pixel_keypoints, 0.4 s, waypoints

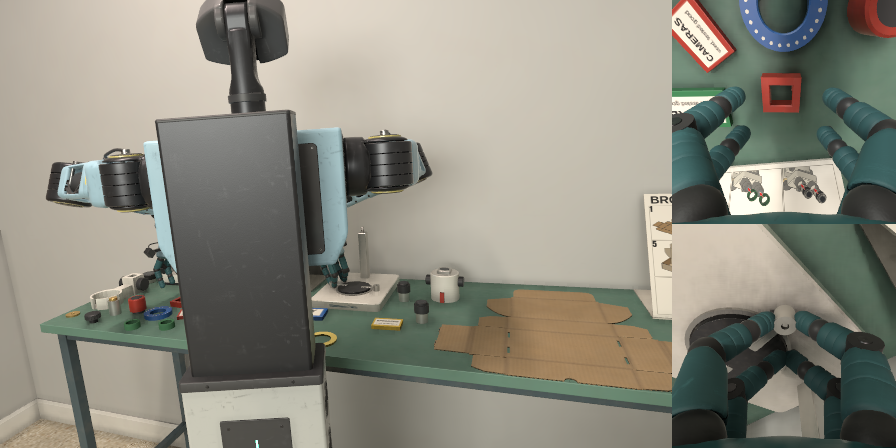R 5 162 1379, 23 93 30, -41 -18 89, 11, tips 19 -13 131, 19 15 131, -19 7 130, -19 -4 130. L -465 172 1381, 7 98 20, -88 -3 47, 60, tips 19 38 131, 19 -38 131, -19 -38 131, -19 38 131. Base. Camera 1262, -7 -98 -20

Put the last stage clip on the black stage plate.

R491525500504585496498578504t500492500i500508500m500509500r500489500 L335527500330584501352588499t500500500i500501500m500500500r500500500 B500500500
